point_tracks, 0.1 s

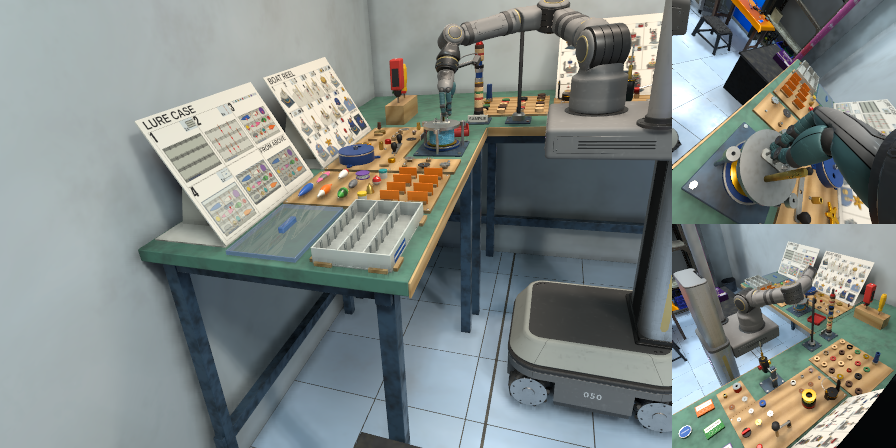R 320 -322 1359, 11 90 41, -43 42 -80, 0, tips 12 34 105, 19 40 105, 6 48 106. Base. Camera 1223, -11 -90 -42
0: (445.7, 67.3, 1.310)
1: (447.3, 110.0, 1.367)
2: (445.6, 111.5, 1.351)
3: (0.012, 0.034, 0.105)
4: (0.019, 0.040, 0.105)
5: (0.006, 0.048, 0.106)
base: (0.000, 0.000, 0.000)

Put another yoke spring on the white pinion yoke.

0: (446.0, 68.6, 1.312)
1: (447.5, 111.1, 1.369)
2: (445.8, 112.8, 1.353)
3: (0.013, 0.040, 0.102)
4: (0.020, 0.041, 0.104)
5: (0.006, 0.042, 0.103)
